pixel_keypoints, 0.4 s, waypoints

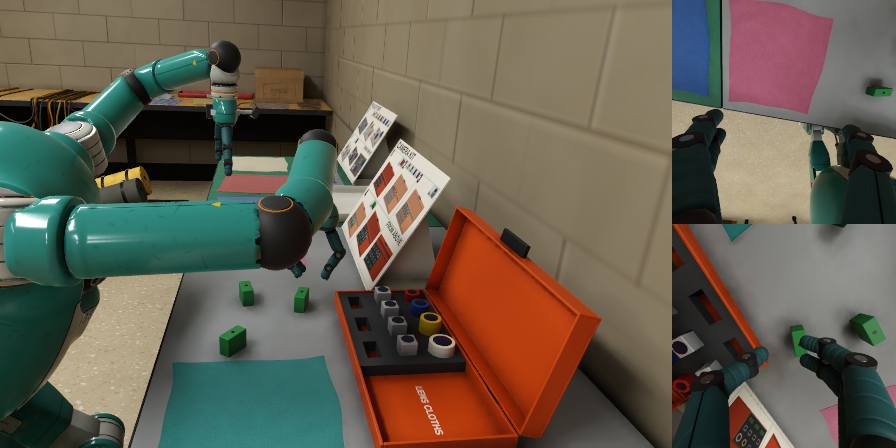R -45 88 1001, -6 94 33, -96 -14 23, 34, tips 0 -26 146, 12 25 147, -12 25 147. L -260 -147 1222, -6 94 34, 27 34 -90, 126, tips 0 75 145, 12 -74 147, -12 -74 147. Base. Camera 518, 5 -94 -34

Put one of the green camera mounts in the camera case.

R468475517478564521455560513t500500500i500499500m500499500 L389329500
